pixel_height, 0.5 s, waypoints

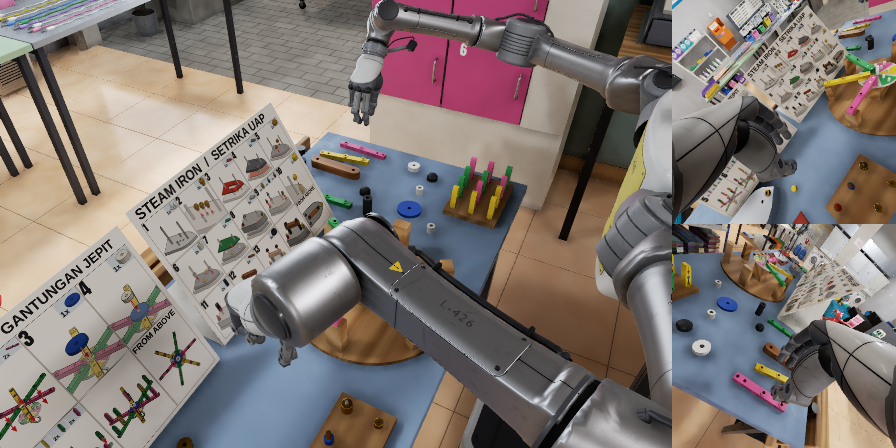R 68 686 1224, -1 100 -4, -47 -4 -88, 37, tips 14 25 134, 26 77 136, 6 78 135, -11 43 71. L -90 560 412, 0 100 0, 61 0 -79, 32, tips 15 -27 134, 25 -75 135, 7 -75 135, -11 -44 71. Base. Camera 804, -1 66 76, 100 2 0

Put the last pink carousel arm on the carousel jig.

R366135053500500501489t501508499i500493499m500492499r500501500 L274342244500500500499t500501500i500501500m500500500r500500500 B500500500
